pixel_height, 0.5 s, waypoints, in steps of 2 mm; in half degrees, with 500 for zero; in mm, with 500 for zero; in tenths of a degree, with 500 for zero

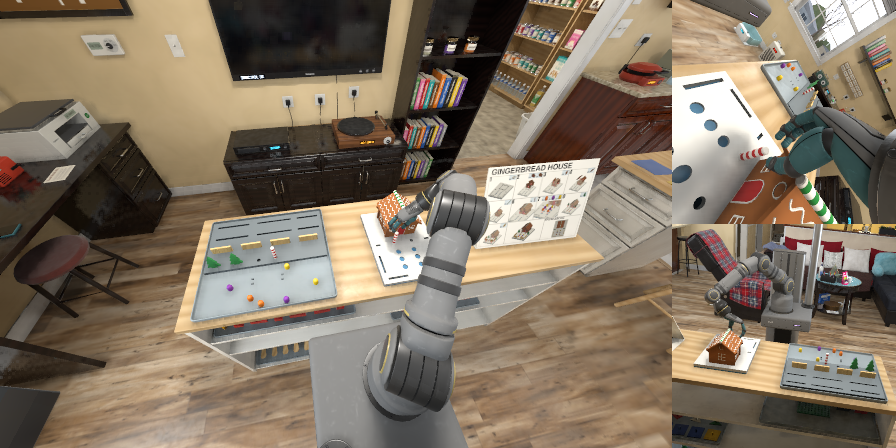R 221 606 504, -10 99 13, -96 -6 -29, 24, tips 13 21 105, 20 60 105, 6 57 105. Base. Camera 1554, 0 76 65, 100 0 0

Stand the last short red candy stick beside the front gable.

R394228476500502500507t500495500i500501500m500504500 B500500500
